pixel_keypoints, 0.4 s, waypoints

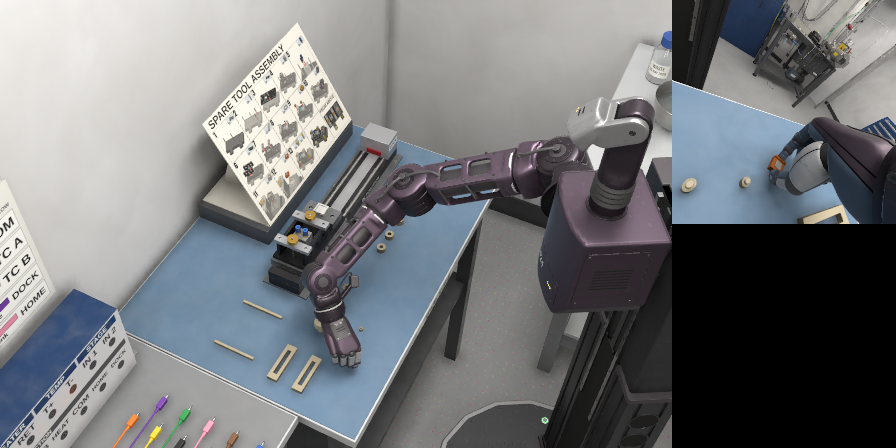R 28 288 1776, 3 68 74, 47 64 -61, 6, tips 13 27 104, 13 54 105, 5 37 59, -8 34 53, -18 33 48. Base. Camera 2391, -2 -66 -75

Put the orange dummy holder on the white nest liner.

R511644493510688492514699494t501505499i501495499m500500498r500500498l500500498 B500500500
